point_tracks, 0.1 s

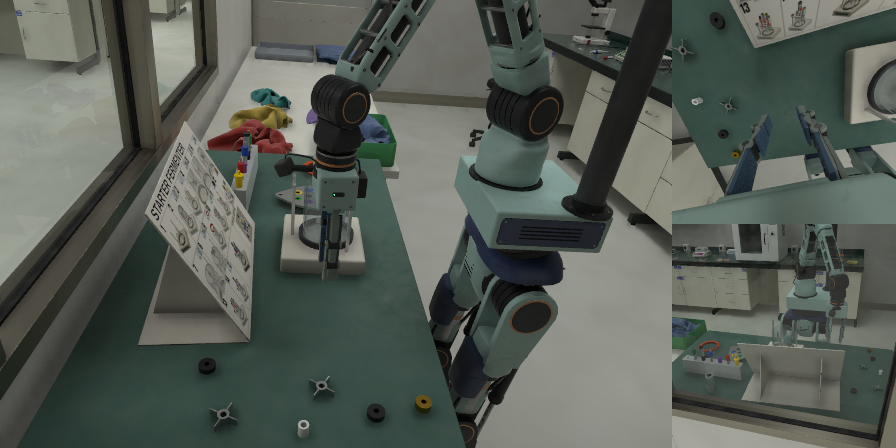R -14 62 863, -7 86 51, -14 -51 85, 46. Base. Camera 642, 8 -86 -50
0: (331.9, 197.8, 0.802)
1: (329.6, 269.8, 0.835)
2: (324.9, 248.2, 0.891)
base: (0.000, 0.000, 0.000)

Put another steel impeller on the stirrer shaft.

0: (330.9, 223.8, 0.771)
1: (328.7, 297.7, 0.804)
2: (322.6, 273.6, 0.859)
